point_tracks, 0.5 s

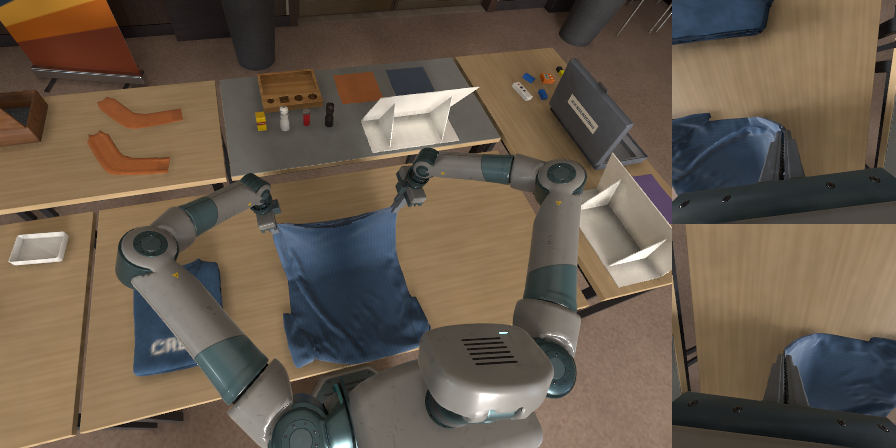R 209 -55 1266, -22 48 85, 24 87 -43, 3. L -203 16 1188, 6 42 91, -24 -88 42, 3. Base. Camera 1253, 7 -50 -86
0: (407.3, 188.6, 1.164)
1: (392.9, 204.8, 1.271)
2: (394.9, 210.3, 1.261)
10: (265.3, 211.7, 1.080)
11: (273.3, 224.8, 1.193)
12: (274.5, 230.9, 1.184)
base: (0.000, 0.000, 0.000)

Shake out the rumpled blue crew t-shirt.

0: (411.1, 196.8, 1.148)
1: (396.4, 213.0, 1.254)
2: (398.2, 217.9, 1.246)
10: (267.1, 220.8, 1.064)
11: (275.1, 233.3, 1.178)
12: (276.3, 239.6, 1.168)
base: (0.027, 0.000, 0.002)
